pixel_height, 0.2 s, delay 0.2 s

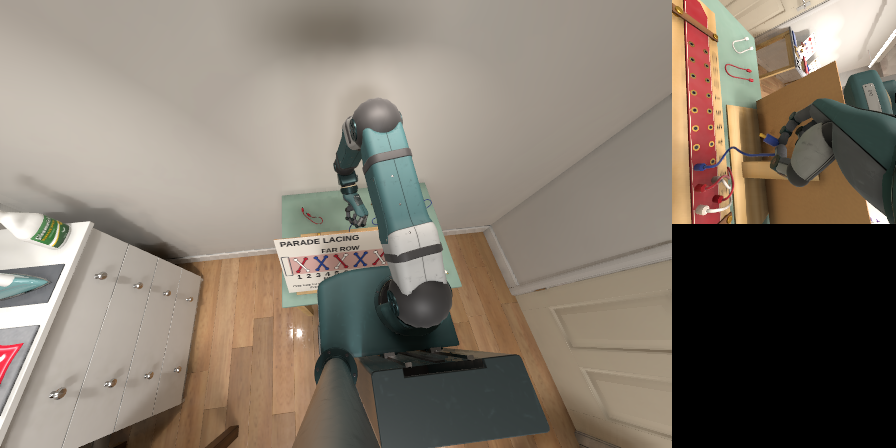R 65 788 390, -26 88 -41, 69 -12 -71, 0, tips 18 35 107, 21 49 107, 6 45 63. Base. Head -6 63. Camera 965, 0 89 45, 100 0 0

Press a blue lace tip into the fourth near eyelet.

R336242128469455524500t500509496i499493495m500500500 B500500500
